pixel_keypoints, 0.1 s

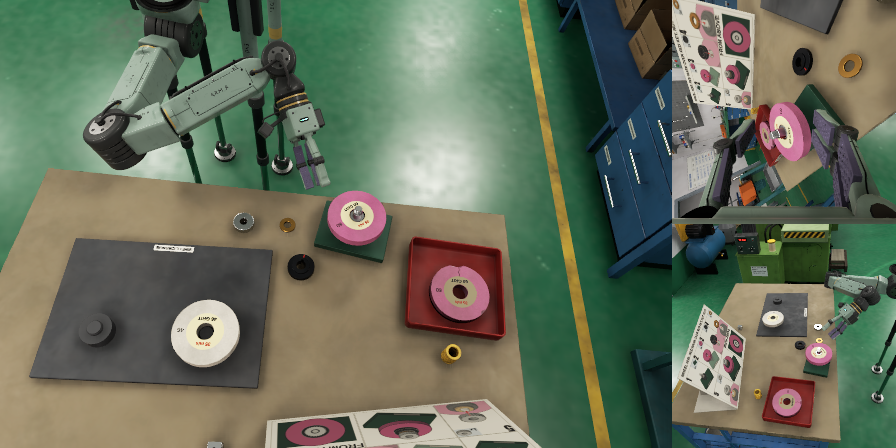R -37 -92 986, 31 94 15, -29 -6 96, 72. Camera 951, 7 -49 -87

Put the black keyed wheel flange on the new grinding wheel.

R458354472480445491468436489
